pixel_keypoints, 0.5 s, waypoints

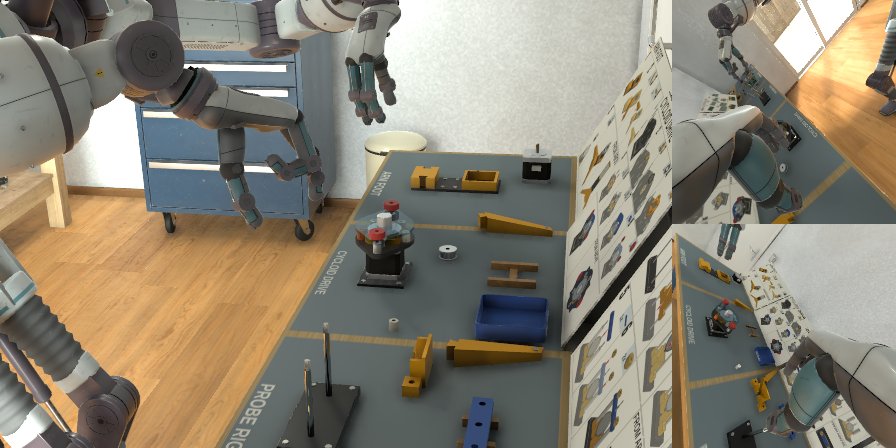R -61 -32 1258, 33 92 22, 85 -39 36, 46, tips 22 9 153, 22 97 155, 8 54 93. L 78 -209 1754, 27 90 34, 35 -42 84, 74, tips 22 -6 153, 34 -99 155, 9 -102 154. Base. Camera 691, -4 -93 -37

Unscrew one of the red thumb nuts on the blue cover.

R417327500437470504464451496t500520500i501485500m500500500 L530267439561364423523379460t500486500i500510500m500512500 B500500500
